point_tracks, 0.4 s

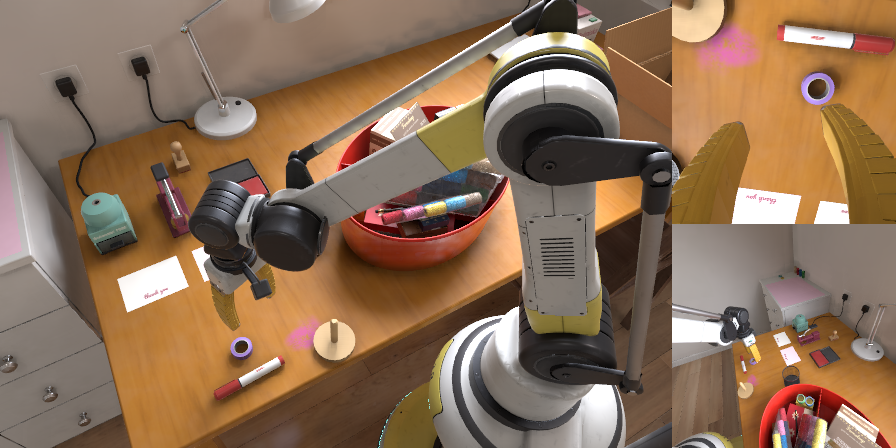R -154 148 860, 0 62 79, -66 59 -46, 64. Camera 1617, 0 -62 -78
0: (237.8, 269.3, 0.766)
1: (265.9, 290.2, 0.880)
2: (230.8, 321.7, 0.841)

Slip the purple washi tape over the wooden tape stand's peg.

0: (226.1, 302.0, 0.775)
1: (256.8, 320.5, 0.886)
2: (219.1, 350.0, 0.851)
